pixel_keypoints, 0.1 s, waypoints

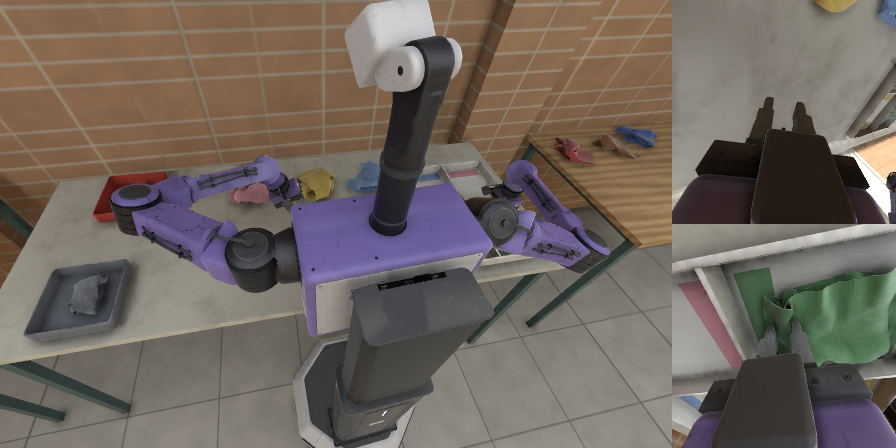R 594 -30 1162, -3 65 76, 23 75 -62, 22. L -119 -45 1041, 38 53 76, 90 -40 -18, 30. Base. Camera 1667, 3 -65 -76

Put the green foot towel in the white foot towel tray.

R671454501652480504660496498 L445446501470474500457483500 B500500500
